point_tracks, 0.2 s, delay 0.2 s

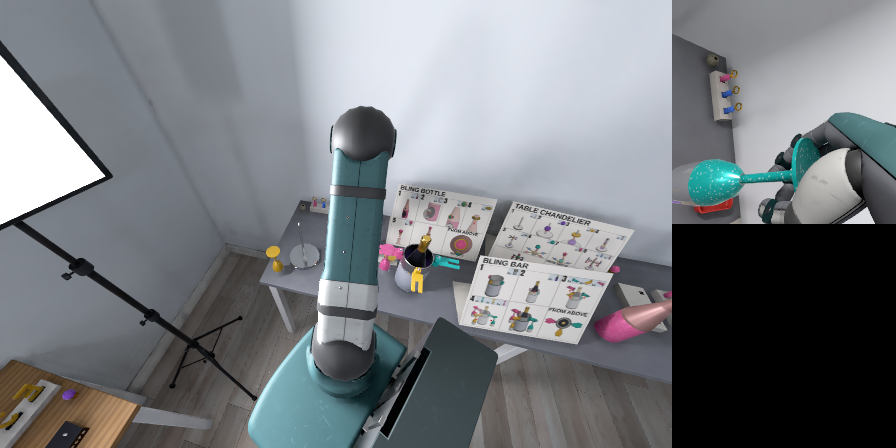R 95 -93 966, 37 50 78, -35 -70 62, 9, tips 16 31 123, 24 62 124, 6 48 123. Base. Head -52 49. Camera 993, 0 -66 -75
0: (349.2, 179.4, 0.872)
1: (360.9, 201.5, 0.957)
2: (357.8, 196.7, 0.975)
3: (0.016, 0.031, 0.123)
4: (0.024, 0.062, 0.124)
5: (0.006, 0.048, 0.123)
base: (0.000, 0.000, 0.000)
head: (-0.900, 0.850)

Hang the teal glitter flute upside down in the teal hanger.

0: (381.3, 172.5, 0.842)
1: (390.2, 196.9, 0.923)
2: (388.6, 193.3, 0.936)
3: (0.016, 0.036, 0.122)
4: (0.023, 0.060, 0.124)
5: (0.006, 0.047, 0.122)
